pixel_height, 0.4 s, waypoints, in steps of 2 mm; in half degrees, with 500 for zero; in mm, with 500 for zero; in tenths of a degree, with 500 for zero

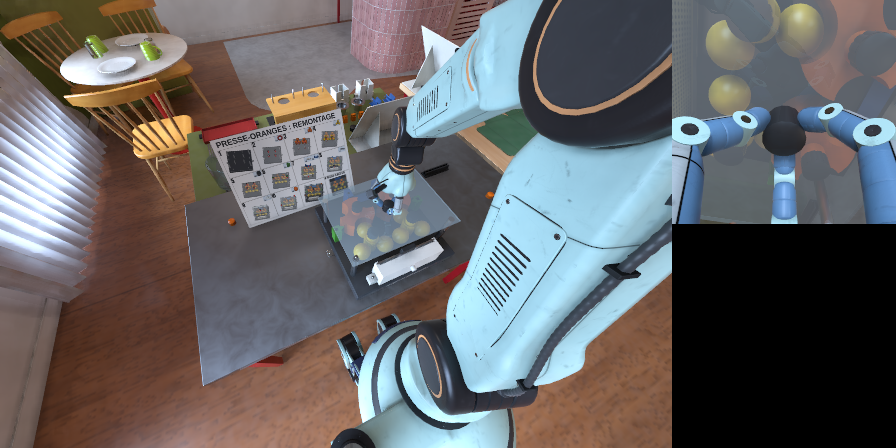R 151 518 392, 0 100 0, -15 0 99, 24, tips 0 -20 145, 17 10 145, -17 10 145. Base. Camera 1489, 0 85 53, 100 0 0

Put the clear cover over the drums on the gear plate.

R387204485500500500505t500498500i502501500m498501500 B500500500
